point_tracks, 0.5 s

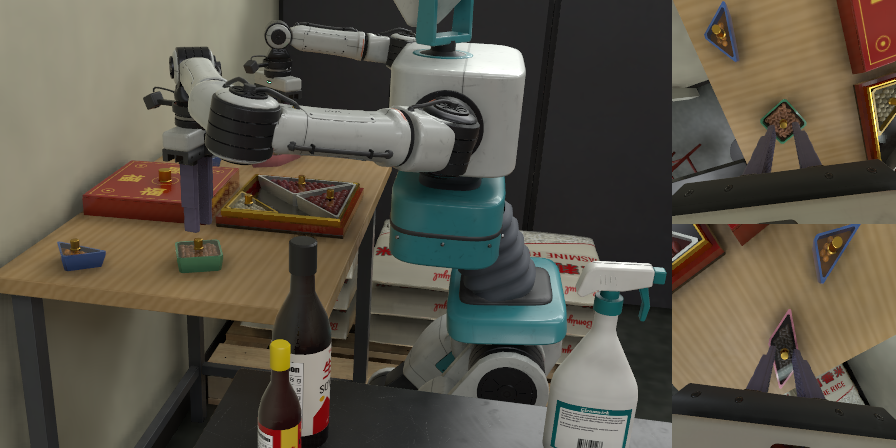R -142 -195 1942, -3 93 36, -64 -30 71, 31. L -232 -6 1352, -3 93 36, 34 -33 88, 31. Base. Camera 562, 3 -93 -36
0: (276.4, 93.2, 1.899)
1: (282.5, 144.7, 1.924)
2: (270.1, 140.0, 1.960)
10: (195.0, 150.8, 1.309)
11: (204.8, 214.7, 1.374)
12: (189.8, 224.5, 1.329)
base: (0.000, 0.000, 0.000)

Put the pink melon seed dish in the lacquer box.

0: (276.0, 95.9, 1.904)
1: (281.7, 147.2, 1.928)
2: (269.5, 142.5, 1.965)
